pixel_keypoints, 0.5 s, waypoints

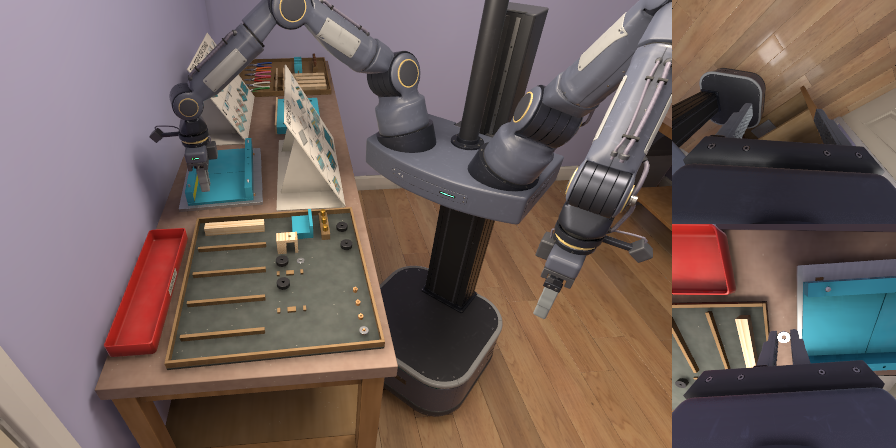R -339 -103 1114, 0 79 62, -19 -61 77, 17. L 382 124 767, -1 78 63, -60 50 -63, 90. Base. Camera 713, 0 -78 -62

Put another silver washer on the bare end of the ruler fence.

R340362543349427543351419537 L735526500 B500500500
